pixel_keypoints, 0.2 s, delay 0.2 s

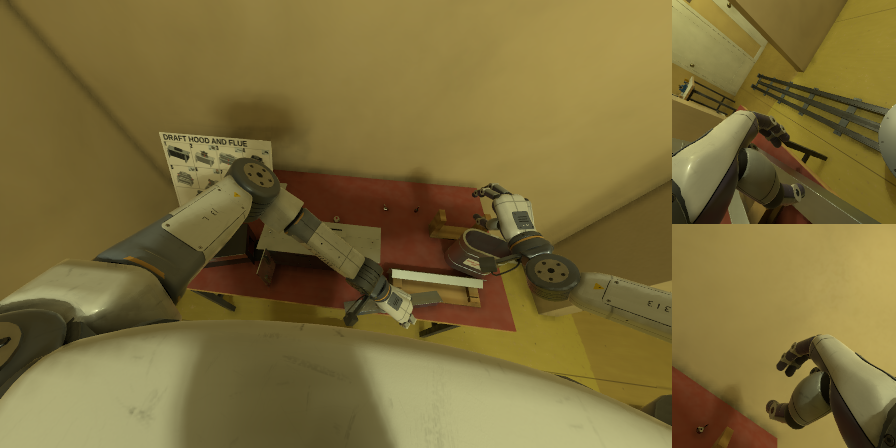R 366 -46 574, -3 -22 97, -3 -97 -22, 41, tips 15 19 124, 24 75 126, 6 74 125, -10 40 66, -21 40 59. L 167 269 672, 10 46 88, -85 -43 31, 59, tips 15 -10 125, 24 -84 125, 7 -83 126, -10 -40 66, -21 -39 60. Base. Camera 776, 0 -53 -85

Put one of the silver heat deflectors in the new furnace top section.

R679484499640491501642452498t500500500m500500500r500500500l499500500 L560618513545614512565638510t500499500i500501500m500500500r500500500l500500500
